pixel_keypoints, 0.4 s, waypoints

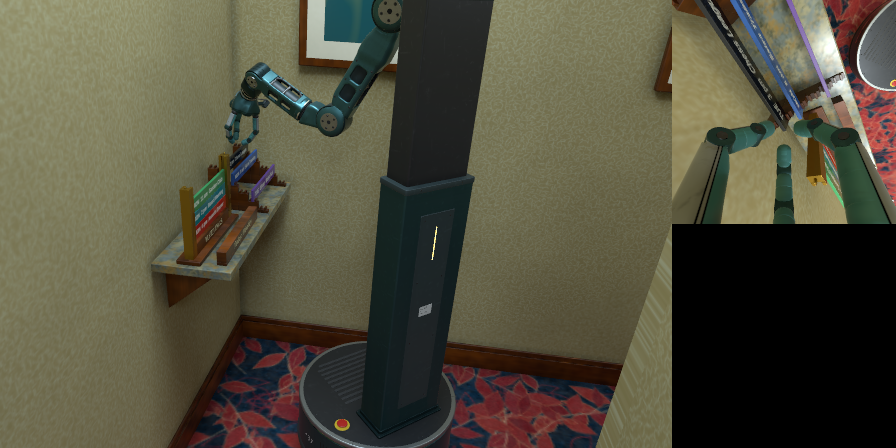R -321 -278 1773, -29 86 42, 35 51 -79, 27, tips 0 -22 152, 19 11 152, -19 11 152. Base. Camera 1529, 5 -91 -42

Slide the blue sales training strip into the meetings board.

R418339562408381562411391560t500500500i499500500m500500500 B500500500
